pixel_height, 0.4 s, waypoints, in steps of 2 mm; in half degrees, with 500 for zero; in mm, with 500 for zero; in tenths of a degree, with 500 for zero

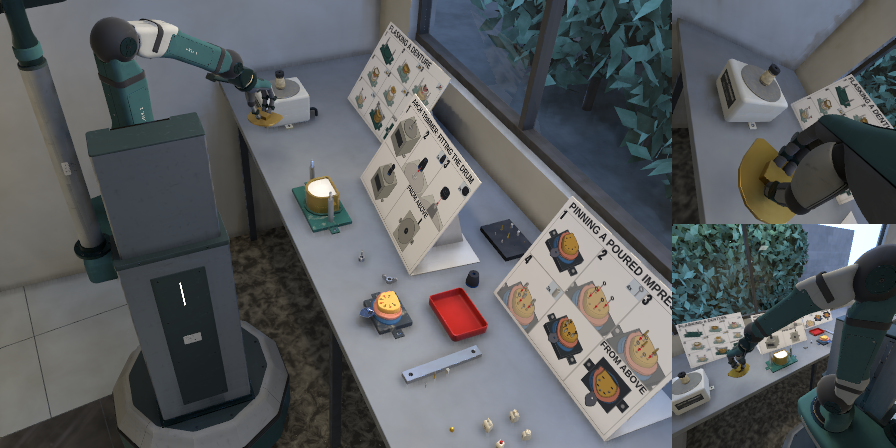R -213 971 1609, 5 100 -1, 56 -3 83, 18, tips 15 32 124, 22 64 125, 4 65 125. Base. Camera 1940, 0 66 75, 100 0 0

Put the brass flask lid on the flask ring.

R298133485499542498485t504530487i499479492m500488495 B500500500
